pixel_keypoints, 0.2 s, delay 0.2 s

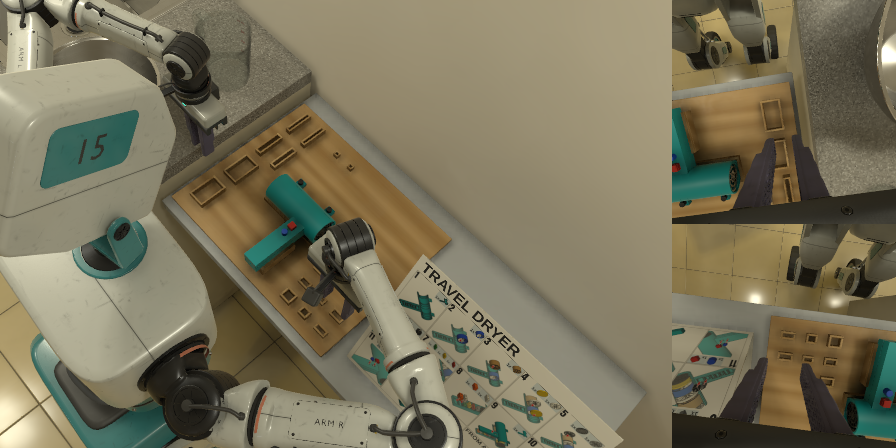R 2 143 1217, -7 45 89, -67 -68 29, 44. L -268 -161 1329, -8 46 89, -68 -68 29, 23. Base. Camera 1279, 7 -46 -89

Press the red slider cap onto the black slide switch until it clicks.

R508583497514639497491601497 L360324500361370499372387501 B500500500
